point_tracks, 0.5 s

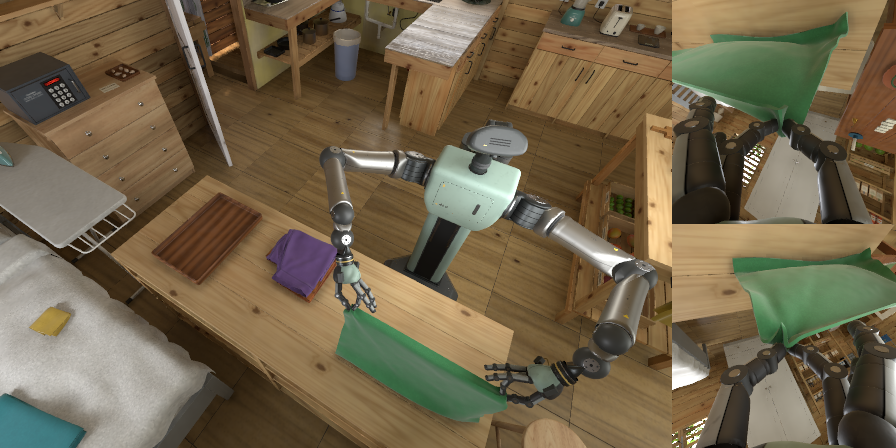R 47 276 1060, 12 98 14, 91 -5 -41, 0, tips 0 -6 145, 23 78 145, 0 12 147, -23 88 141. L 498 496 906, -69 59 42, 60 79 -12, 0, tips 0 6 145, 23 -82 144, 0 -12 146, -23 -78 145. Base. Camera 1312, 2 -60 -80
0: (345.1, 270.4, 1.043)
1: (346.2, 304.2, 1.064)
2: (351.8, 304.6, 1.056)
3: (0.000, -0.006, 0.145)
4: (0.023, 0.078, 0.145)
5: (0.000, 0.012, 0.147)
6: (-0.023, 0.088, 0.141)
10: (547.3, 378.4, 0.855)
11: (509.2, 397.3, 0.905)
12: (504.6, 391.4, 0.907)
13: (0.000, 0.006, 0.145)
14: (0.023, -0.082, 0.144)
15: (0.000, -0.012, 0.146)
16: (-0.023, -0.078, 0.145)
base: (0.000, 0.000, 0.000)

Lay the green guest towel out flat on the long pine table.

0: (351.0, 266.8, 1.106)
1: (352.1, 297.5, 1.138)
2: (357.3, 298.0, 1.129)
3: (0.000, 0.016, 0.133)
5: (0.000, -0.023, 0.127)
10: (541.5, 367.0, 0.917)
11: (506.6, 383.8, 0.974)
12: (502.2, 378.6, 0.976)
13: (0.000, -0.016, 0.132)
15: (0.000, 0.022, 0.127)
